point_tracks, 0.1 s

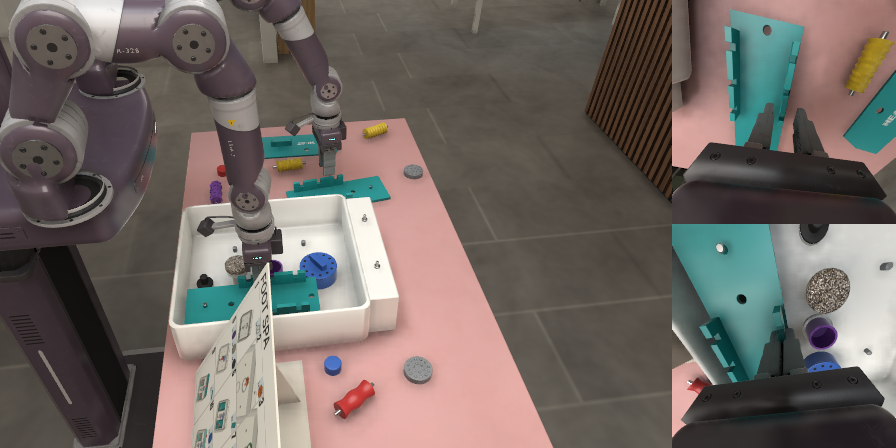R -144 107 1049, -1 74 67, -14 -66 74, 8. L -23 -146 1362, 0 75 66, -27 -64 72, 30. Base. Camera 1637, 0 -75 -66
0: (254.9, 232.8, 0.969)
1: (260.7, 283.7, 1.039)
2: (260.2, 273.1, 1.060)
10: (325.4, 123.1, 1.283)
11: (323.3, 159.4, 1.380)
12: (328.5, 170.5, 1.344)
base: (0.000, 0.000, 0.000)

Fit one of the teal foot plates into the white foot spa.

0: (254.6, 240.0, 0.980)
1: (260.9, 288.1, 1.053)
2: (260.5, 280.3, 1.068)
